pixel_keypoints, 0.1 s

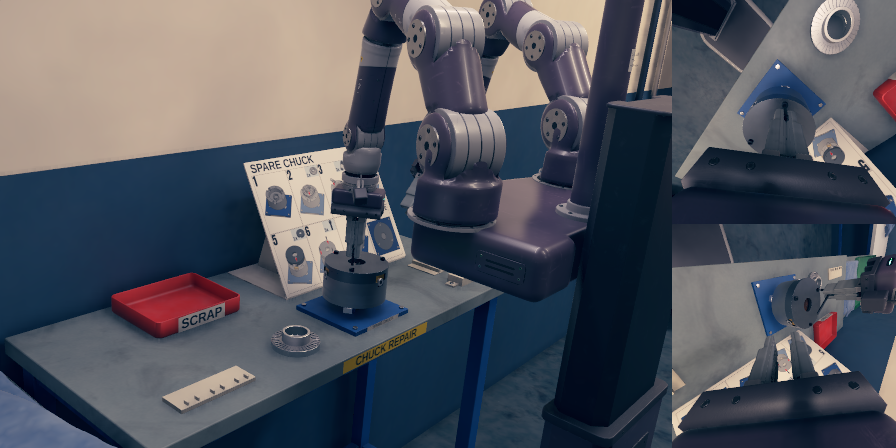R 162 -36 1545, -52 80 -29, -42 -54 -73, 22. L 35 50 1384, -7 95 30, -98 -13 18, 4. Base. Camera 616, 7 -95 -30

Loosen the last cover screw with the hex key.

R600410500 L522451500512538500521540501
